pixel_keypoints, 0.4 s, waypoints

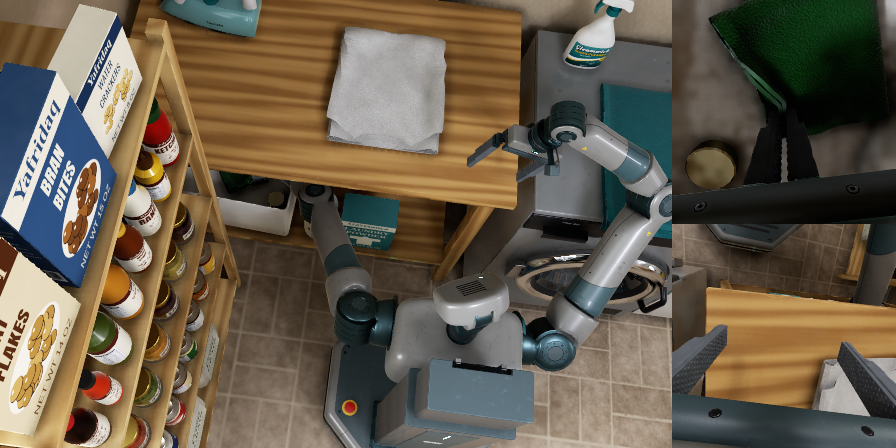R 387 -133 1613, -36 31 88, -93 -24 -29, 128. L -276 -172 2386, -6 29 95, -18 -94 28, 7. Camera 2403, 5 -36 -93

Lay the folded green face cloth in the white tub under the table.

R688386500 L418415498420431497420437498
